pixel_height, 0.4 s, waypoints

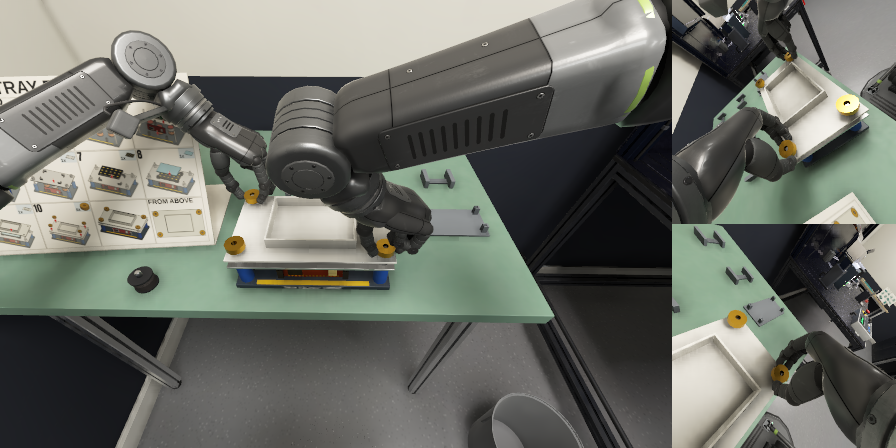R 73 318 262, 0 100 0, 94 0 33, 23, tips 15 28 124, 24 66 125, 6 67 125, -10 43 56, -22 42 51. L -153 318 382, 0 100 1, -100 0 8, 23, tips 16 -29 124, 24 -67 126, 6 -67 125, -10 -43 56, -22 -42 51. Base. Head 1 35. Camera 421, 0 72 69, 100 0 0

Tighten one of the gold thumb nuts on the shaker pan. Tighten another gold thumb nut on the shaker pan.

R384244104499442500507t500496500i500503500m500504500r500499500l501499501 L249193103499442500507t500504500i500496500m500496500r500500500l500500500 B500500500
